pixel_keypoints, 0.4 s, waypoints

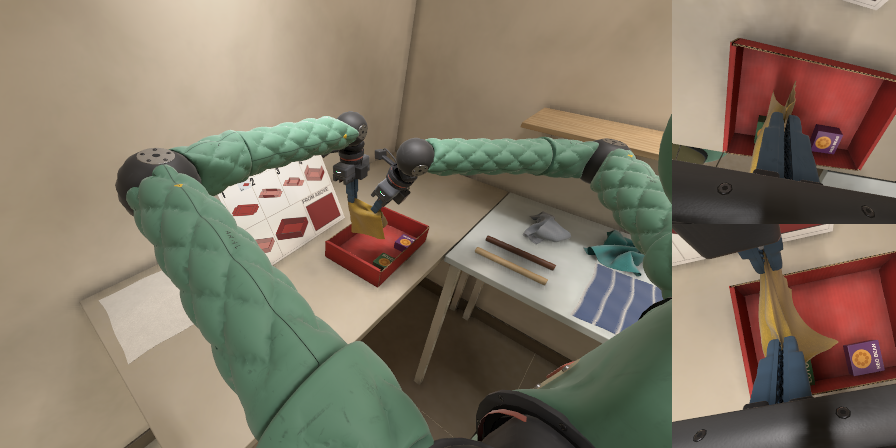R 115 -46 926, -34 53 78, 64 -48 60, 2. L 49 -79 973, 5 81 58, 65 -47 60, 3. Base. Camera 701, 3 -82 -58

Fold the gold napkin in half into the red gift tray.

R573419568551458566553455560 L529391560531442555528444561 B500500500
